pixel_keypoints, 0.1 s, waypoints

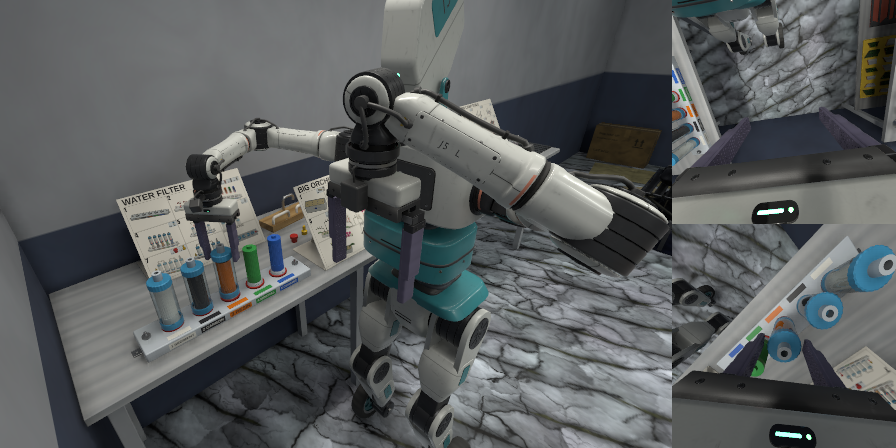R -318 88 986, 3 88 48, -99 -5 15, 71. L 52 74 549, 2 88 48, 67 34 -66, 128. Base. Camera 1516, -2 -88 -48

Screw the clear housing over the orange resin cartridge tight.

R378489501402540524369552477 L534466501570604501501542501
